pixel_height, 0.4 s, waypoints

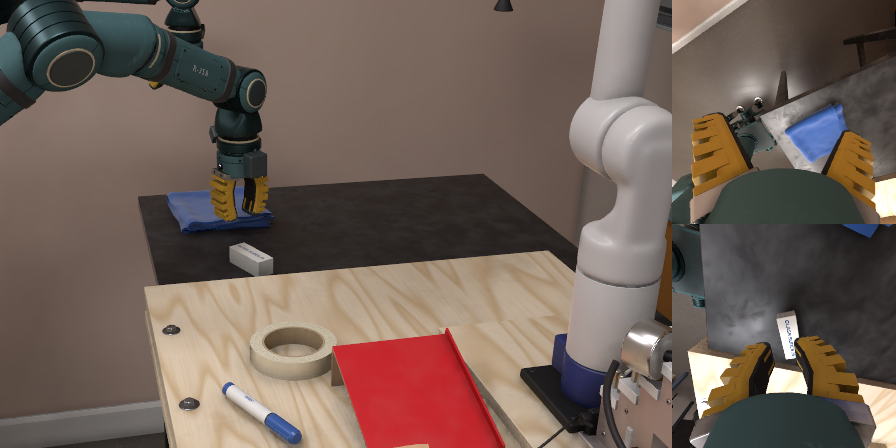R -139 550 1432, 0 100 1, 78 0 62, 25. L -278 457 1817, -1 100 0, 94 1 -34, 87. Camera 629, 1 37 93, 100 -3 0

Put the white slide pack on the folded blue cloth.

R242216067499499500528 L185091172
